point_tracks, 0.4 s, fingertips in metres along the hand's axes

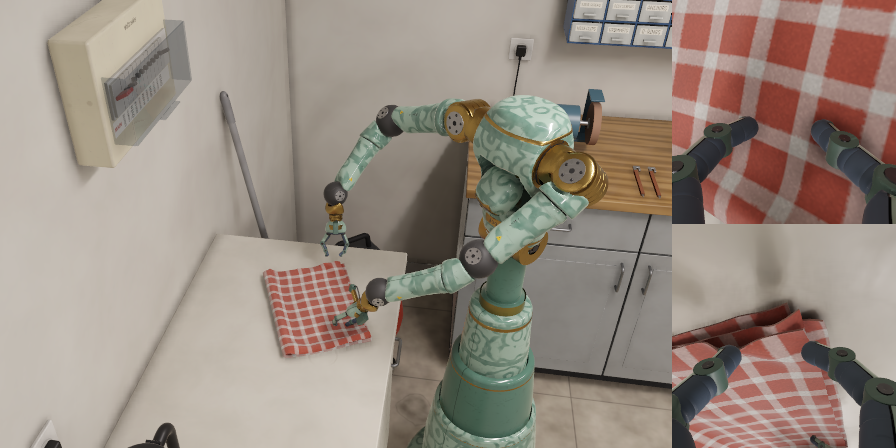R 0 83 2006, 1 96 27, 100 0 -2, 28, tips 0 -25 96, 0 13 96. L 16 251 1799, -51 53 68, 83 10 54, 24, tips 0 18 97, 0 -17 97. Camera 2169, -1 -81 -58
0: (334.7, 211.2, 1.974)
1: (326.6, 252.4, 2.007)
2: (343.5, 252.4, 2.006)
3 thumb: (0.000, -0.025, 0.096)
4 index: (0.000, 0.013, 0.096)
10: (366.6, 301.0, 1.717)
11: (348.4, 322.8, 1.811)
12: (333.8, 322.4, 1.787)
13 thumb: (0.000, 0.018, 0.097)
14 index: (0.000, -0.017, 0.097)

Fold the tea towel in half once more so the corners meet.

0: (340.0, 212.8, 1.959)
1: (326.3, 250.7, 2.009)
2: (345.7, 255.5, 1.989)
4 index: (0.000, 0.025, 0.096)
10: (373.1, 293.3, 1.699)
11: (354.4, 315.7, 1.793)
12: (339.5, 315.1, 1.768)
13 thumb: (0.000, 0.019, 0.097)
